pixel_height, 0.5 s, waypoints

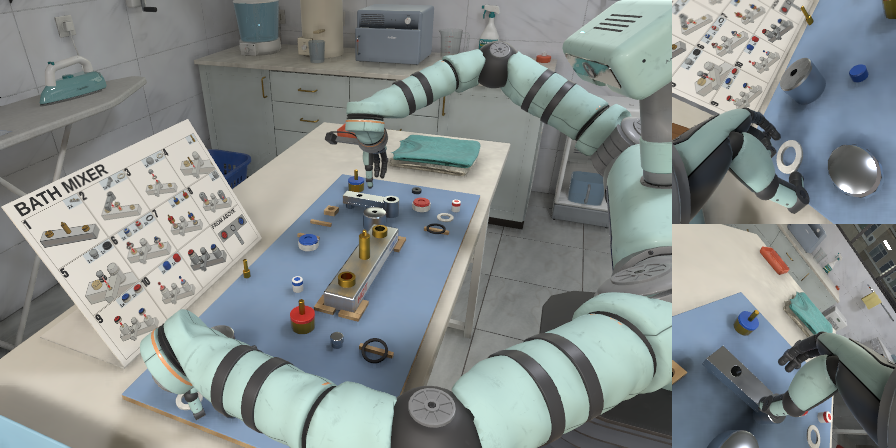R 77 488 1061, 0 100 0, 39 -1 92, 46, tips 13 11 105, 18 69 105, 4 69 105. L -227 572 502, 0 100 0, 57 0 -82, 32, tips 13 -9 91, 13 -69 91, 5 -37 63. Base. Camera 587, -1 50 87, 100 3 0

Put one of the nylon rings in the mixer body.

R373177099500500500501t500500500i500500500m500500500 L189399011500500500497t500497499i500503500m500500500 B500500500
